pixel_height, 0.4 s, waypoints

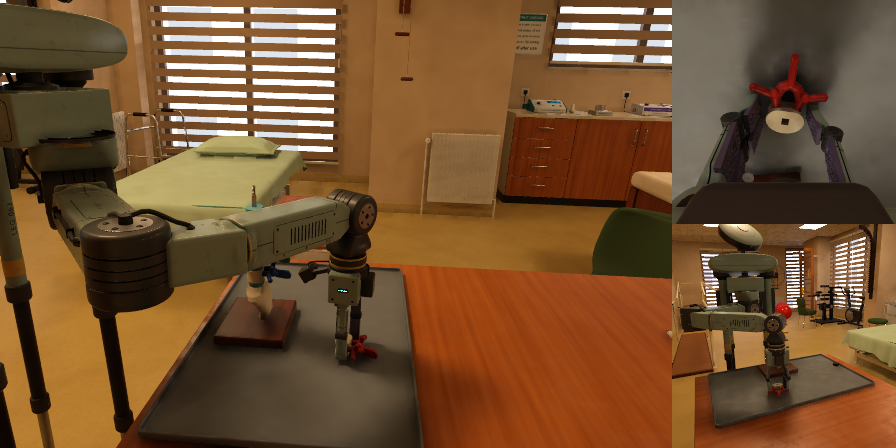R 27 474 753, -1 100 0, -20 0 -98, 52. Base. Camera 501, 1 32 95, 100 -2 0

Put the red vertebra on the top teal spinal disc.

R344340027500500500477 B500500500
